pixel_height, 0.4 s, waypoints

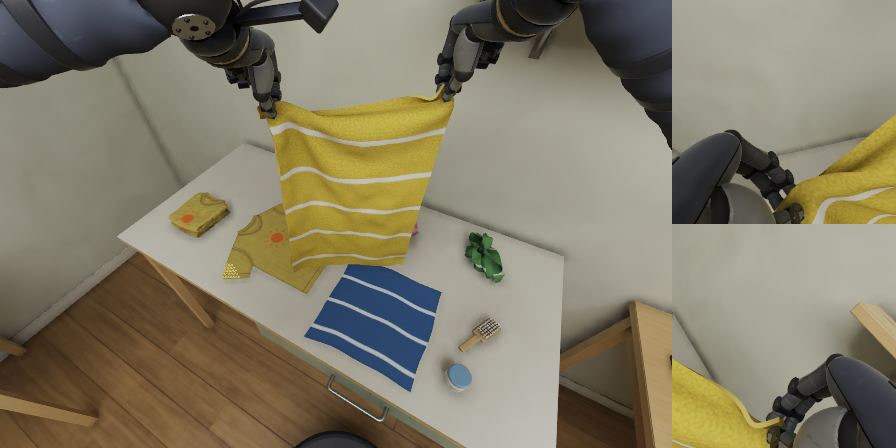R 162 185 417, 0 98 21, 0 -21 98, 0, tips 17 43 123, 23 55 125, 7 53 124, -10 43 56, -22 42 51. L -101 210 416, 0 98 20, 0 20 -98, 1, tips 19 -41 123, 23 -59 126, 5 -55 124, -10 -43 56, -22 -42 51. Base. Head 0 49. Camera 802, 0 75 66, 100 0 0

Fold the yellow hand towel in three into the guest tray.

R447090618500500500500t501521490i498488495m499491495r500500500l500500500 L267107592500500500499t499481491i498514495m500508496r500500501l500500500 B500500613
